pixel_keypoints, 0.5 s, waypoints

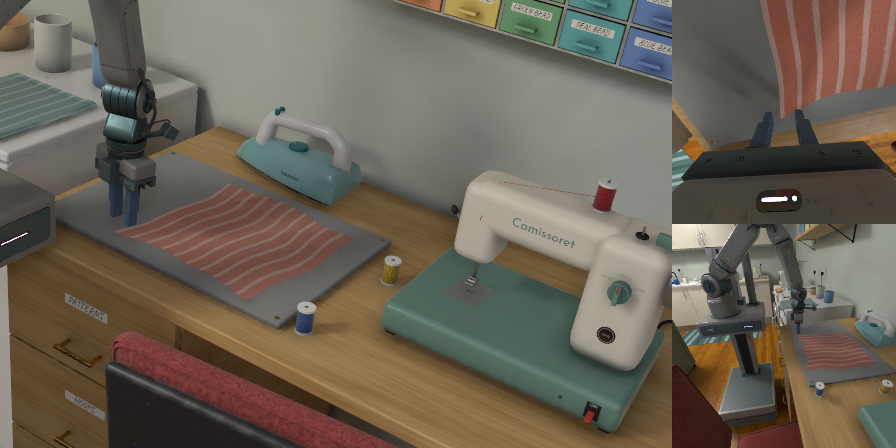R -375 -18 1690, -14 87 47, 73 41 -55, 31. Camera 885, 13 -87 -47

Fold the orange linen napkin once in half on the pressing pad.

R290416509277498507298513510
